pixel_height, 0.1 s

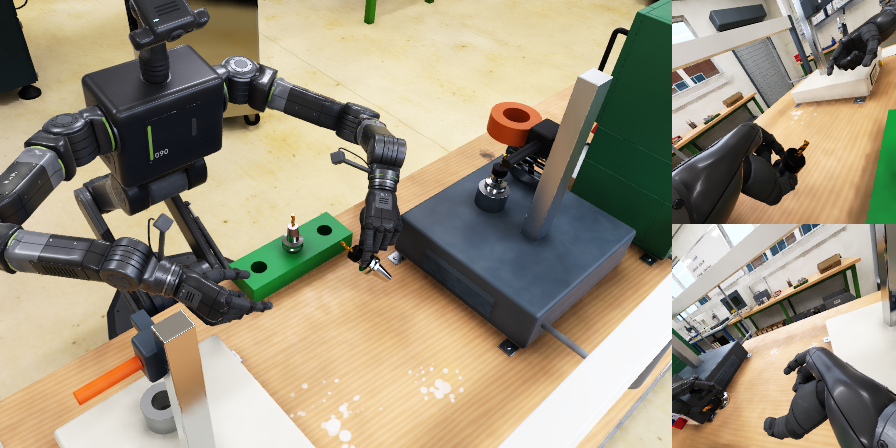R -100 822 700, 75 43 50, 55 0 -83, 46, tips 15 5 124, 15 88 126, 6 43 74, -10 40 66, -21 39 60. L 106 875 847, -17 92 -34, -7 33 94, 12, tips 16 -30 124, 16 -68 125, 6 -45 63, -10 -43 56, -22 -42 51. Camera 962, 4 68 73, 100 -6 0

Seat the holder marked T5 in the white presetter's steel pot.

R253289140500500500501t500500500i500500500m500500500r500500500l500500500 L360256090495489515488t504461481i506540480m500500500r500500500l501500501
